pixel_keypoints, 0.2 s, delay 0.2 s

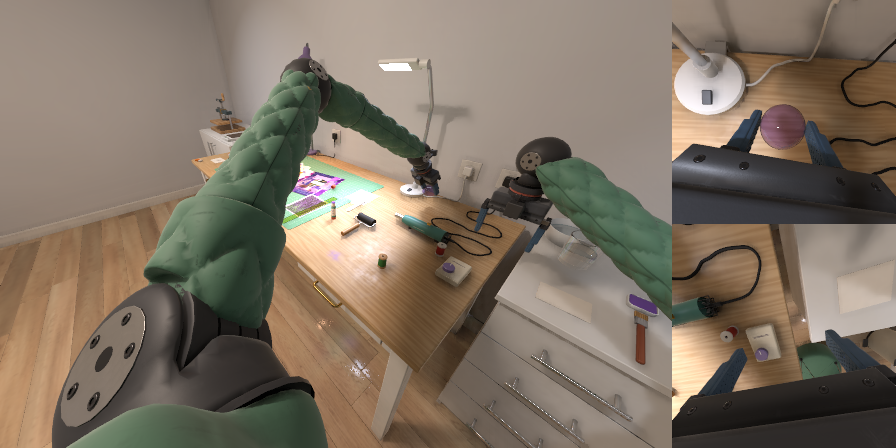R 444 32 598, 1 83 56, 66 41 -62, 110. L 412 -153 983, 50 53 69, 49 49 -72, 60. Camera 520, -1 -83 -56

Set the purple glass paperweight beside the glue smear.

R685456499639501499693534499 L574425435589459440576450435
